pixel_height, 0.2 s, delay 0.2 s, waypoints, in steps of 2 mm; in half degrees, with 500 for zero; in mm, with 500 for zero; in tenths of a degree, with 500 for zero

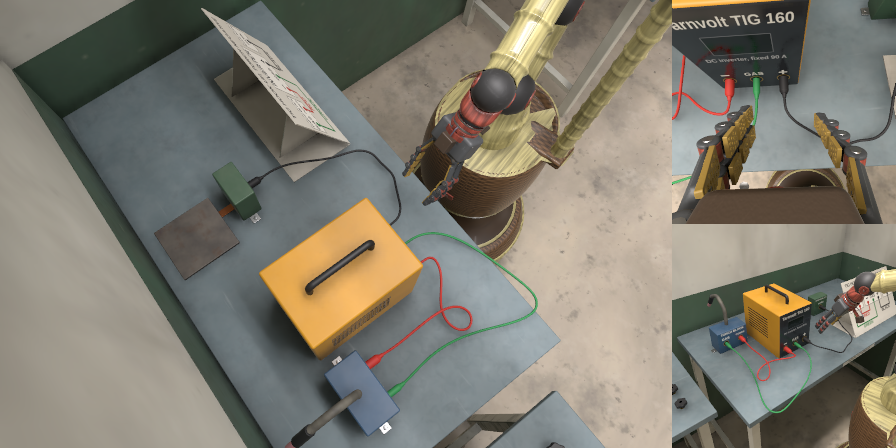R 156 1117 504, -42 85 -31, -58 1 81, 74. Base. Camera 2136, -3 94 34, 100 4 0

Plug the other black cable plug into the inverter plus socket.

R426176518498500503558 B500501500
